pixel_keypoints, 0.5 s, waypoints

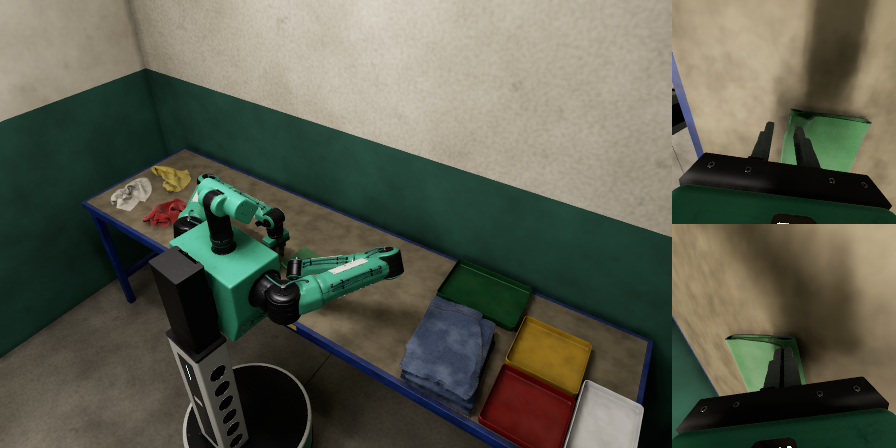R -77 266 1952, 37 42 83, -59 79 -14, 3. L -254 138 2034, 0 78 63, 70 -45 55, 30. Base. Camera 1470, 0 -78 -63

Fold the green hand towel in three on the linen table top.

R469578498484588498478599497 L439514500446541500437550500 B500500500
